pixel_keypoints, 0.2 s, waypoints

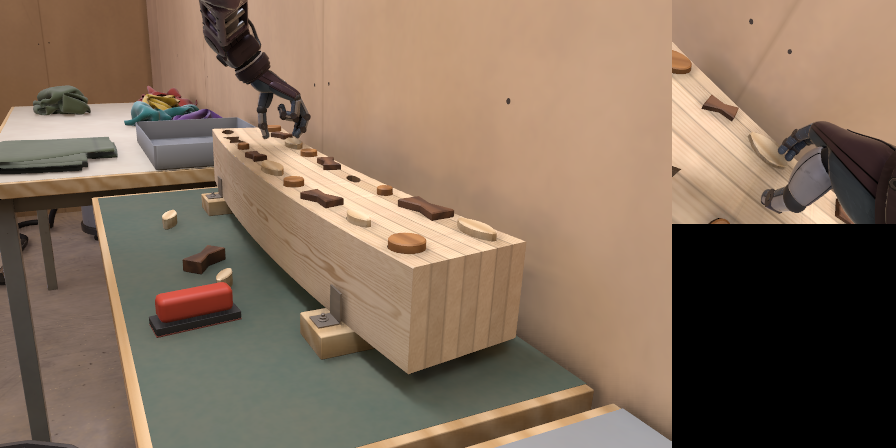R -101 -171 1135, -1 95 30, 94 -10 34, 45, tips 13 10 104, 20 68 105, 6 67 105, -8 34 54, -18 33 49. Base. Camera 1126, 1 -95 -31

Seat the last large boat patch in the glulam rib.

R444271504430370505461369503t500500500i500500500m500501500r500500501l500500500 B500500500
